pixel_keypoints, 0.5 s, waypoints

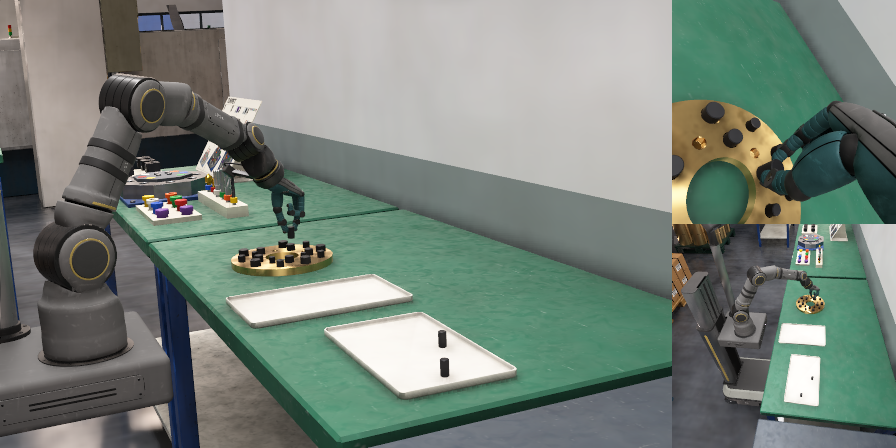R -95 5 1819, 5 98 20, 77 -17 62, 4, tips 13 28 105, 13 50 105, 6 37 55. Base. Camera 441, -5 -98 -20

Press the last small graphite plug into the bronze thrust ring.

R419420534420504534426502533t500506498i501493498m500499500
